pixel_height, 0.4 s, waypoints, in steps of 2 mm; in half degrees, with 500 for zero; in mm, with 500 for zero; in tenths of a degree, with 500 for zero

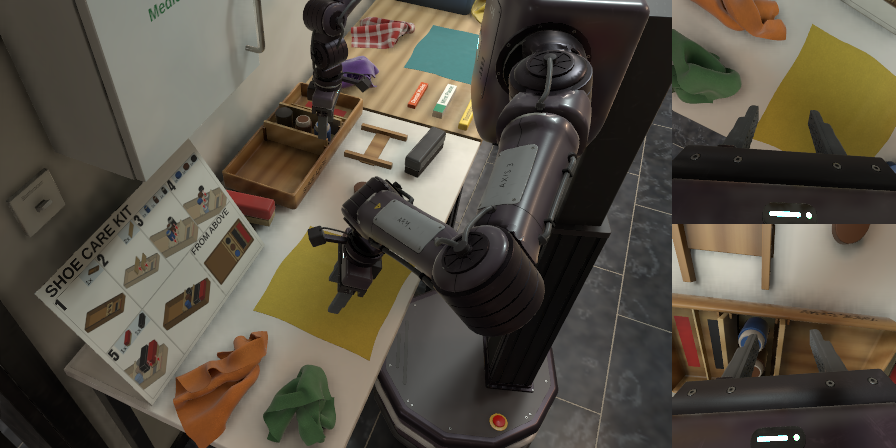R -24 910 1150, -4 100 1, -22 0 -98, 60. L 0 887 633, -34 94 0, 2 0 100, 59. Base. Camera 1781, 0 74 67, 100 0 0

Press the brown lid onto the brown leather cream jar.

R360170413500457495501 L334291447 B500500500
